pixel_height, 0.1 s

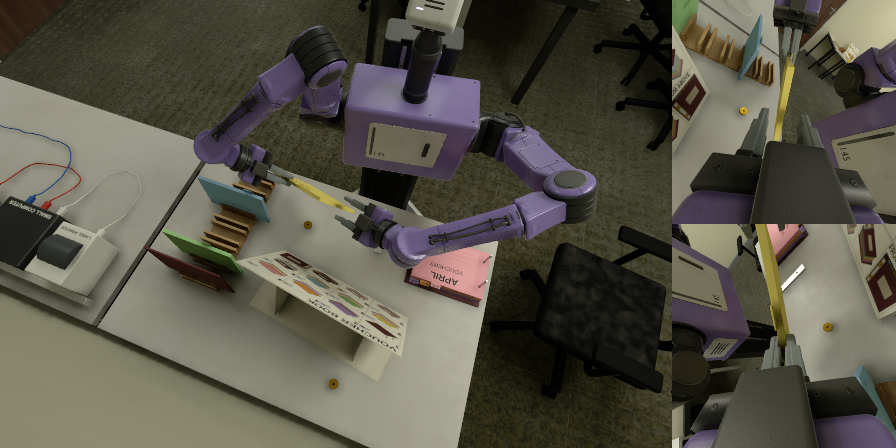R -127 830 541, 77 64 -1, -44 52 -74, 9. L 33 809 435, -65 38 66, 44 -51 74, 42. Base. Camera 1048, 1 90 44, 100 -1 0

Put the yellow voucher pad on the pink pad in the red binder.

R286178218500500499491 L344209238 B500500500
